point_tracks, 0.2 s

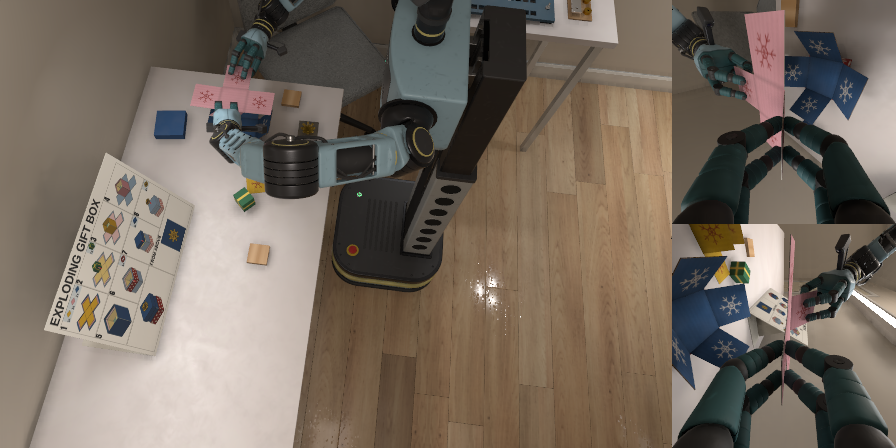R -265 -408 1364, -40 89 -23, 2 -24 -97, 0, tips 19 -4 131, 19 7 130, -19 5 131, -19 -6 130. L -281 -276 1280, -24 -45 86, -9 89 45, 0, tips 18 4 131, 19 -6 131, -19 -7 130, -19 4 131. Base. Camera 2118, 2 -37 -93
0: (256.9, 37.6, 1.392)
1: (238.2, 74.8, 1.374)
2: (237.0, 70.9, 1.355)
3: (0.019, -0.004, 0.131)
4: (0.019, 0.007, 0.130)
5: (-0.019, 0.005, 0.131)
6: (-0.019, -0.006, 0.130)
10: (227.0, 128.5, 1.176)
11: (224.7, 118.6, 1.284)
12: (224.6, 110.8, 1.275)
13: (0.018, 0.004, 0.131)
14: (0.019, -0.006, 0.131)
15: (-0.019, -0.007, 0.130)
16: (-0.019, 0.004, 0.131)
base: (0.000, 0.000, 0.000)

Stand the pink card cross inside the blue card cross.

0: (255.8, 32.4, 1.367)
1: (238.0, 72.9, 1.366)
2: (236.6, 70.0, 1.346)
3: (0.019, 0.010, 0.123)
4: (0.019, -0.013, 0.119)
5: (-0.019, -0.017, 0.118)
6: (-0.019, 0.013, 0.119)
10: (227.0, 128.5, 1.176)
11: (224.6, 118.6, 1.284)
12: (224.5, 110.8, 1.275)
13: (0.018, -0.009, 0.124)
14: (0.019, 0.018, 0.117)
15: (-0.019, 0.013, 0.119)
16: (-0.019, -0.016, 0.120)
